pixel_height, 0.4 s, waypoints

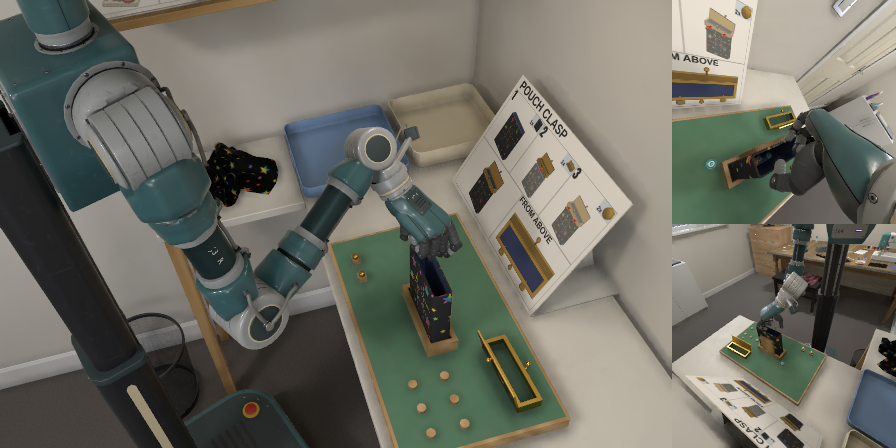R 87 859 753, -2 100 -4, 81 -1 -58, 19, tips 17 23 107, 17 71 107, 6 43 74, -10 40 66, -21 39 59. Base. Camera 1066, -6 72 69, 100 9 0

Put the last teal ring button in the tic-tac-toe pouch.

R422212202484460508500t500500501i500500500m499500500l499500500 B500500500
